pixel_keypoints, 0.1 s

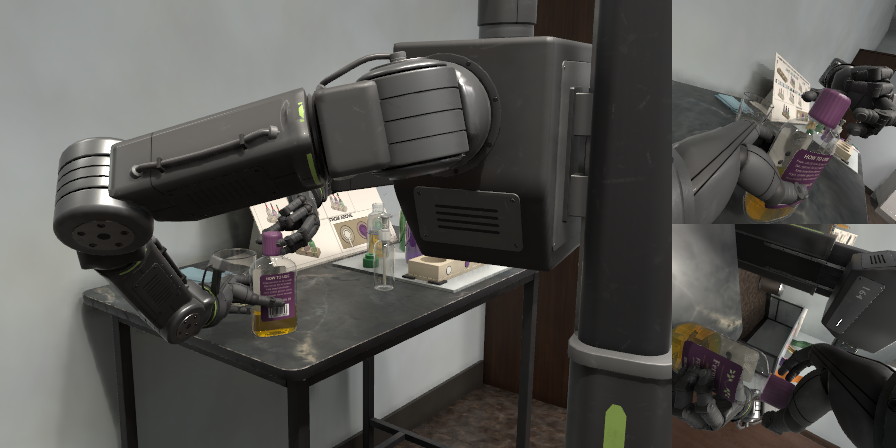R -98 29 1089, -71 52 -48, 63 14 -77, 47, tips 12 9 105, 20 69 105, 5 69 105, -9 34 56, -18 33 50. L -104 115 1109, 87 21 45, 38 29 -88, 38, tips 15 -11 105, 18 -63 106, 2 -61 106, -11 -60 102, -23 -57 91. Base. Camera 397, -1 -98 -20

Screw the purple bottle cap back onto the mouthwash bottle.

R491474505425521501451532500t500500500i500500500m500500500r500500500l500500500 L363587500438614506430599494t500468492i500516496m501509497r501503499l500501500 B500500500
